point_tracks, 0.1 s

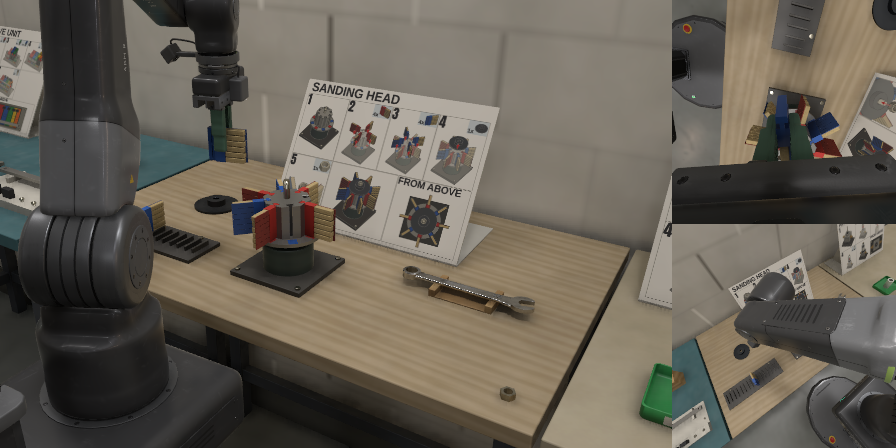R -192 -138 1172, -1 91 42, 25 -41 88, 11. Base. Camera 603, 1 -91 -42
0: (217.6, 70.8, 1.121)
1: (218.3, 144.3, 1.158)
2: (225.5, 138.7, 1.185)
base: (0.000, 0.000, 0.000)

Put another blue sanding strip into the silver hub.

0: (227.4, 72.5, 1.113)
1: (228.4, 145.2, 1.155)
2: (234.6, 141.8, 1.172)
